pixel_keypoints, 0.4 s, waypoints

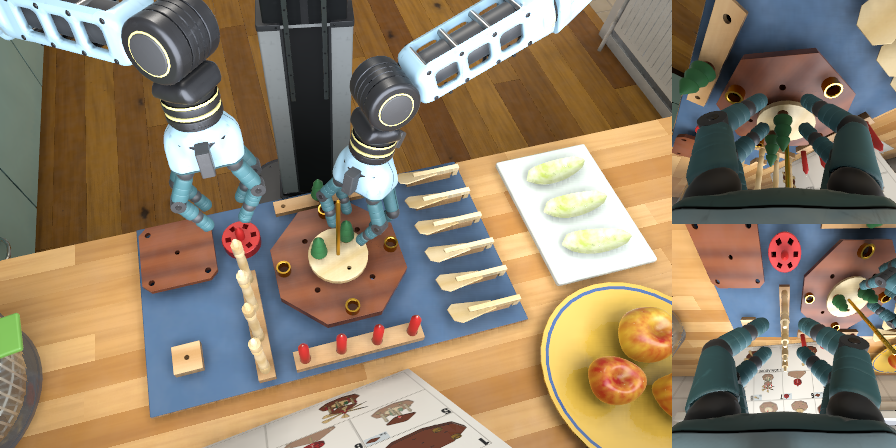R -139 -21 643, 6 69 72, 97 -22 12, 29, tips 19 -23 131, 19 23 131, -19 23 131, -19 -23 131. L 27 -4 772, -14 68 72, 81 49 -31, 34, tips 19 25 131, 19 -25 131, -19 -25 131, -19 25 131. Base. Camera 738, 0 -51 -86

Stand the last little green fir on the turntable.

R364354500366480500409466500t500501500i500500500m500499500r500501500 L537376468538489471505460473t500500500i500500500m500500500r500501500
